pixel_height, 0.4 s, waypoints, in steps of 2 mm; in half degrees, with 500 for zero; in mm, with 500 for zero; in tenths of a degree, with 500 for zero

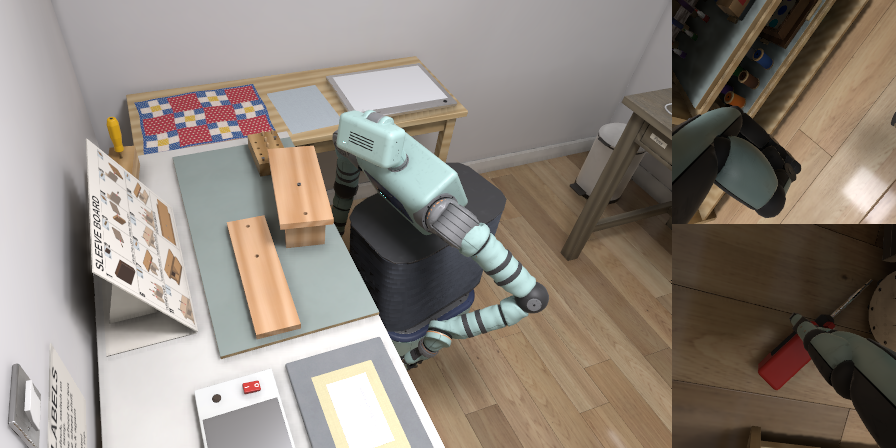R -18 1753 1470, -76 62 19, 60 78 -15, 25, tips 46 87 63, 22 121 81, 4 129 86. L 336 1528 895, 29 95 6, 94 -30 19, 0, tips 18 -37 68, 15 -39 104, 5 -37 62. Base. Camera 1867, 3 70 71, 100 -5 0

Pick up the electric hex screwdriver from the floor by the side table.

R314272057500500500501t499500500i500501499m500500500 L415365169t500500500i499499500m500500500 B500500500
